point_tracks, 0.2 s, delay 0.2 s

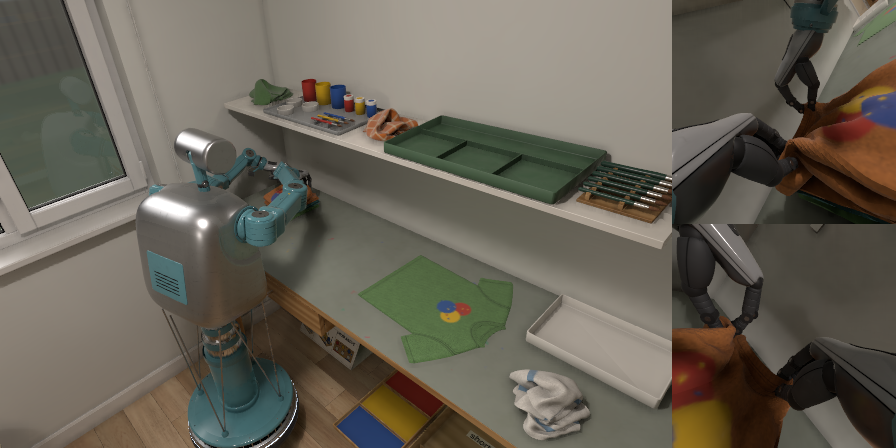R -143 -165 2146, 22 69 69, 48 -69 54, 0, tips 12 46 122, 22 53 125, 5 57 127. L -238 -198 2219, 42 76 49, -91 38 18, 0, tips 21 -45 121, 23 -61 126, 5 -57 125. Base. Camera 1875, -9 -85 -52
0: (297.4, 168.2, 2.063)
1: (303.4, 189.3, 2.140)
2: (305.6, 186.5, 2.151)
3: (0.012, 0.046, 0.122)
4: (0.022, 0.053, 0.125)
5: (0.005, 0.057, 0.127)
10: (273.8, 161.7, 2.160)
11: (284.0, 183.1, 2.221)
12: (287.7, 181.4, 2.217)
13: (0.021, -0.045, 0.121)
14: (0.023, -0.061, 0.126)
15: (0.005, -0.057, 0.125)
base: (0.000, 0.000, 0.000)

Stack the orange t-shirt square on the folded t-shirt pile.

0: (299.1, 170.5, 2.072)
1: (305.0, 191.5, 2.149)
2: (307.2, 188.7, 2.160)
3: (0.020, 0.078, 0.102)
4: (0.019, 0.028, 0.111)
5: (0.005, 0.040, 0.118)
10: (275.1, 163.3, 2.167)
11: (285.2, 184.5, 2.227)
12: (288.9, 182.9, 2.224)
13: (0.021, -0.075, 0.103)
14: (0.019, -0.032, 0.112)
15: (0.005, -0.045, 0.119)
